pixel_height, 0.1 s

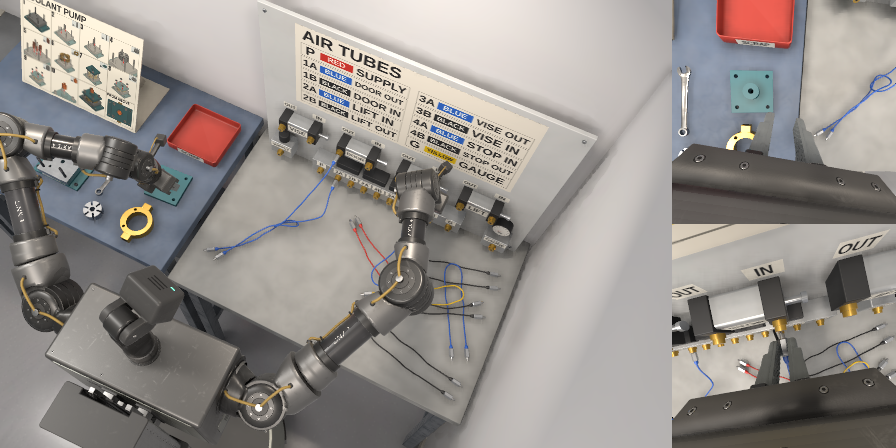R 304 1483 803, 18 91 37, 90 0 -44, 12. L -375 1491 845, 20 94 29, 82 0 -57, 28. Base. Camera 1692, 4 90 44, 100 -5 0

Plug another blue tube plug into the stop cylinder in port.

R425196211500500500488 L169182201 B500500500
